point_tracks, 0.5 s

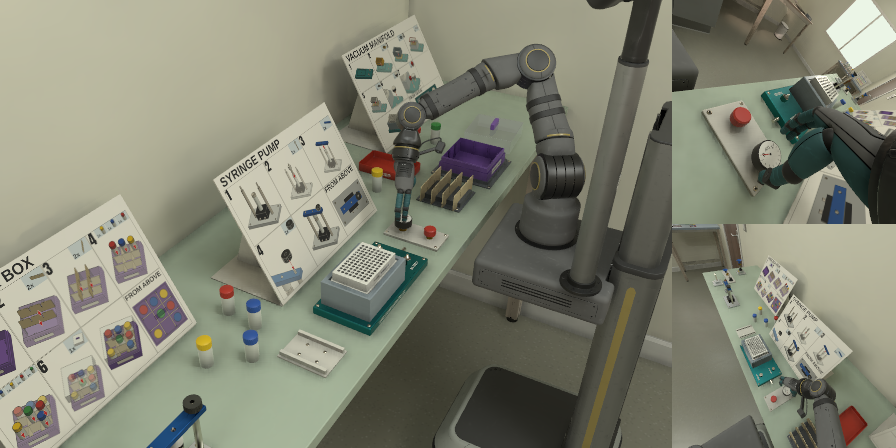R 162 -34 1670, 1 83 56, -24 55 -80, 58, tips 13 4 105, 18 75 105, 4 75 105. Base. Camera 974, -1 -83 -56
0: (406.1, 164.2, 1.603)
1: (406.5, 200.1, 1.702)
2: (401.1, 217.5, 1.639)
3: (0.013, 0.004, 0.105)
4: (0.018, 0.075, 0.105)
5: (0.004, 0.075, 0.105)
base: (0.000, 0.000, 0.000)

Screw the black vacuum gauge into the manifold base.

0: (405.5, 174.9, 1.617)
1: (405.9, 209.9, 1.716)
2: (400.5, 227.5, 1.654)
4: (0.018, 0.074, 0.105)
5: (0.004, 0.074, 0.105)
